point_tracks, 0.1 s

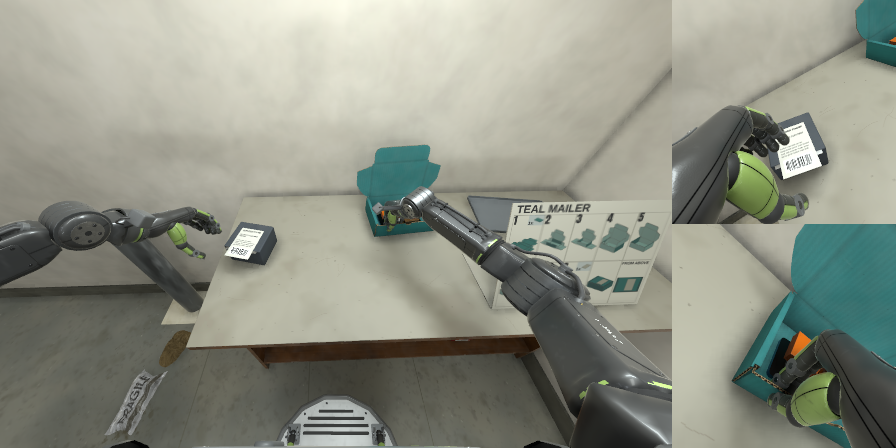R 185 7 796, 0 70 72, -13 -71 69, 0, tips 16 37 125, 25 48 125, 4 50 124, -13 49 122, -28 48 109. L -312 43 554, 35 63 69, -14 77 -63, 58, tips 15 -10 124, 21 -83 125, 4 -83 125, -12 -83 121, -27 -85 109. Base. Head 0 46. Camera 1448, 0 -69 -72
0: (394.2, 198.6, 0.710)
1: (388.6, 227.2, 0.789)
2: (386.9, 223.1, 0.803)
3: (0.016, 0.037, 0.125)
4: (0.025, 0.048, 0.125)
5: (0.004, 0.050, 0.124)
6: (-0.013, 0.049, 0.122)
7: (-0.028, 0.048, 0.109)
10: (164.4, 207.2, 0.471)
11: (199.0, 254.1, 0.530)
12: (214.6, 228.1, 0.578)
13: (0.015, -0.010, 0.124)
14: (0.021, -0.083, 0.125)
15: (0.004, -0.083, 0.125)
16: (-0.012, -0.083, 0.121)
17: (-0.027, -0.085, 0.109)
base: (0.000, 0.000, 0.000)
head: (0.001, 0.800)

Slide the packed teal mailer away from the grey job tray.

0: (392.6, 199.2, 0.706)
1: (387.1, 227.9, 0.786)
2: (385.4, 223.7, 0.800)
3: (0.019, 0.067, 0.111)
4: (0.019, 0.034, 0.118)
5: (0.005, 0.044, 0.122)
6: (-0.012, 0.046, 0.120)
7: (-0.027, 0.047, 0.109)
10: (164.4, 207.2, 0.471)
11: (199.0, 254.1, 0.530)
12: (214.7, 228.1, 0.578)
15: (0.004, -0.084, 0.125)
head: (0.003, 0.800)
